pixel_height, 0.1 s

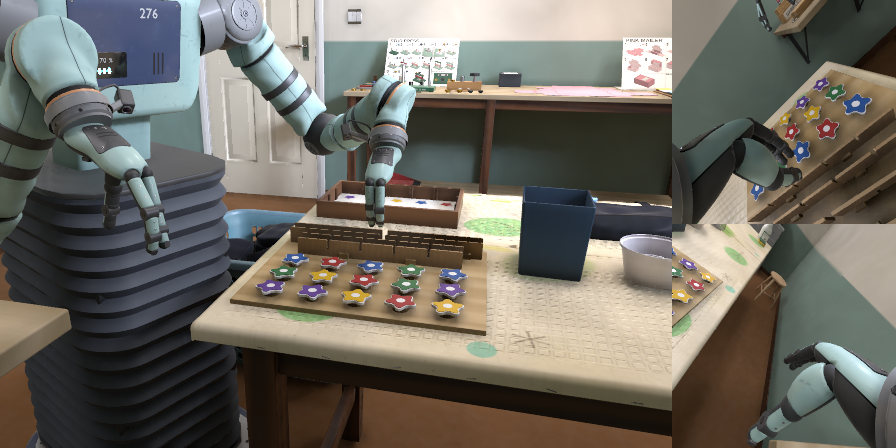R -218 193 545, 0 100 0, 77 0 -64, 81, tips 13 -10 103, 18 89 104, 3 89 105. L 64 278 843, 0 100 0, 16 0 99, 14, tips 13 -25 105, 18 -53 105, 3 -52 105. Base. Camera 364, 0 32 95, 100 0 0

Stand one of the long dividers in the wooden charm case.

R132229170 L377216085500511500499t500500500i500500500m500500500 B500500500
